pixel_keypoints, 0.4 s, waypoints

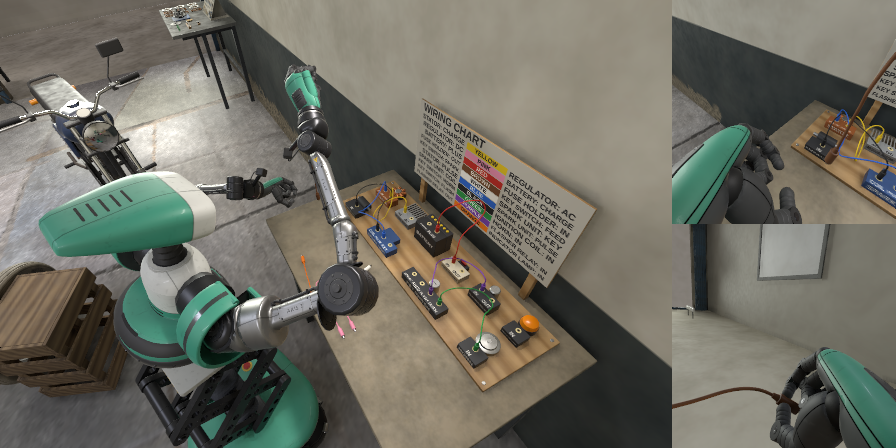R -64 -372 871, 33 -69 64, -67 -65 -36, 0, tips 18 37 105, 18 57 107, 6 45 63, -10 43 56, -22 42 51. L -138 -84 1192, 73 54 41, -15 72 -68, 11, tips 17 -28 106, 18 -66 108, 6 -43 74, -10 -40 66, -21 -39 59. Base. Camera 984, -8 -69 -72

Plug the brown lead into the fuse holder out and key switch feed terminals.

R455311500478285501470272498t503515492i504484490m500500500r500499500l501500500 L433432500460468500461459500t500500500i500500500m500500499r500500500l500500499 B500500500
